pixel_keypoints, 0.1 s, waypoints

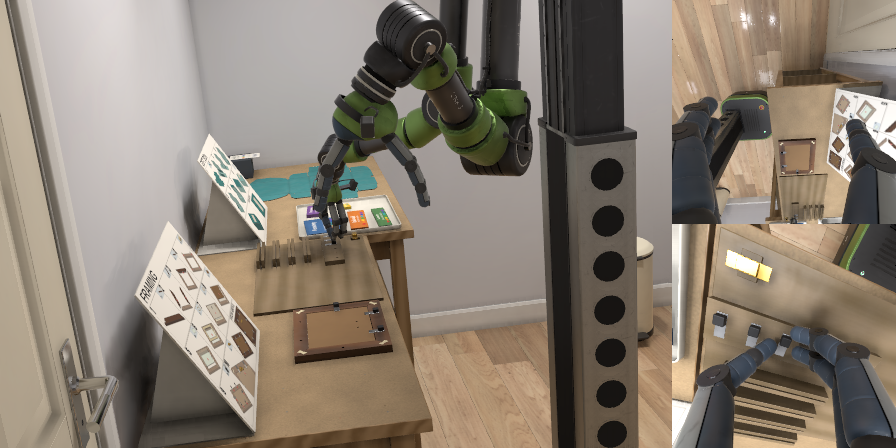R -5 23 2256, 14 95 27, 49 17 -85, 14, tips 0 -16 146, 12 15 147, -12 15 147. L 50 -37 1215, 9 96 26, -99 6 10, 126, tips 0 75 145, 12 -74 147, -12 -74 147. Base. Camera 1502, -11 -95 -28

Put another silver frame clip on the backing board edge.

R491447501495511500499513503t500500500i500500499m500500500 L529336499484466500586456499 B500500500
